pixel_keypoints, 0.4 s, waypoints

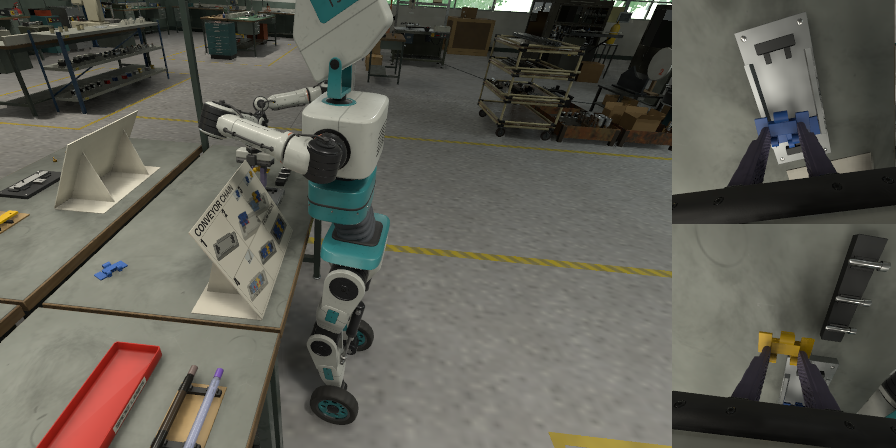R -332 -246 1540, -8 97 23, 99 9 -5, 42. L -304 -120 1365, -8 88 47, 98 16 -14, 42. Base. Camera 736, 5 -84 -55

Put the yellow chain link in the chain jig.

R423371500417413500429415500 L424411508432457510420455505 B500500500
